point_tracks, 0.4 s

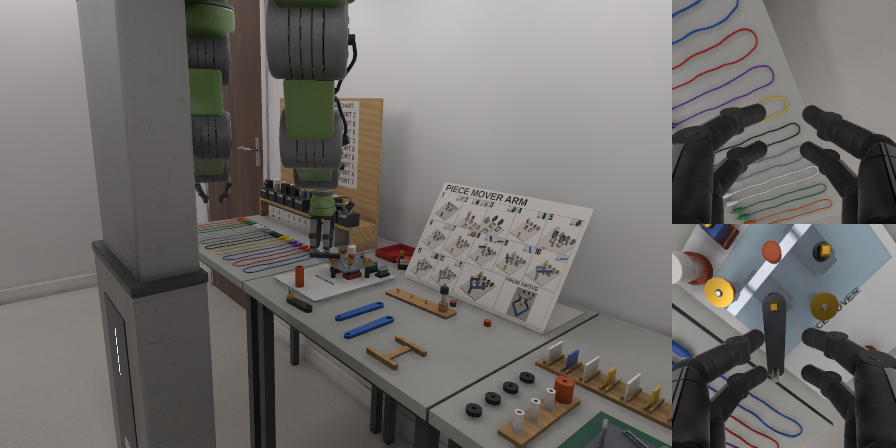R -40 62 1310, -2 97 26, -14 25 -96, 30, tips 18 -23 147, 18 23 146, -18 23 147, -18 -23 146. L -377 -82 1415, -2 97 25, -98 3 -21, 30, tips 18 23 147, 18 -23 147, -18 -23 146, -18 23 147. Base. Camera 480, 2 -97 -25
0: (321.6, 203.6, 1.280)
1: (322.6, 242.2, 1.334)
2: (319.6, 247.4, 1.286)
3: (0.018, -0.023, 0.147)
4: (0.018, 0.023, 0.146)
5: (-0.018, 0.023, 0.147)
6: (-0.018, -0.023, 0.146)
10: (210.8, 157.3, 1.385)
11: (204.3, 196.6, 1.410)
12: (221.0, 196.2, 1.420)
13: (0.018, 0.023, 0.147)
14: (0.018, -0.023, 0.147)
15: (-0.018, -0.023, 0.146)
16: (-0.018, 0.023, 0.147)
base: (0.000, 0.000, 0.000)

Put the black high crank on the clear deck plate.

0: (312.4, 206.3, 1.193)
1: (316.4, 247.6, 1.246)
2: (307.6, 253.1, 1.200)
3: (0.018, -0.024, 0.147)
4: (0.018, 0.024, 0.146)
6: (-0.018, -0.024, 0.146)
10: (210.7, 157.2, 1.384)
11: (204.2, 196.5, 1.409)
12: (220.8, 196.1, 1.419)
13: (0.018, 0.023, 0.146)
